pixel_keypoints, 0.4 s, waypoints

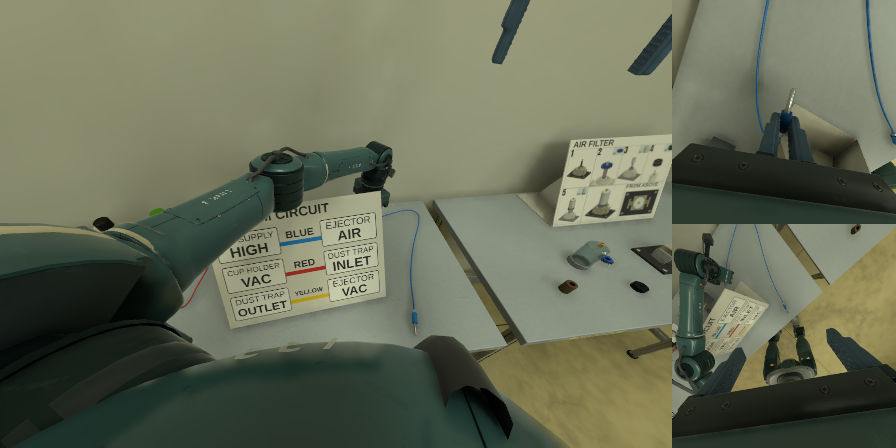R 234 -170 223, 0 70 72, 92 29 -28, 110. L 97 -21 714, -4 74 67, 51 60 -62, 13. Base. Head 24 46. Camera 603, 0 -70 -72

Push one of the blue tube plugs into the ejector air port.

R868062500 L519443497518493504512492480 B500500500 E500499
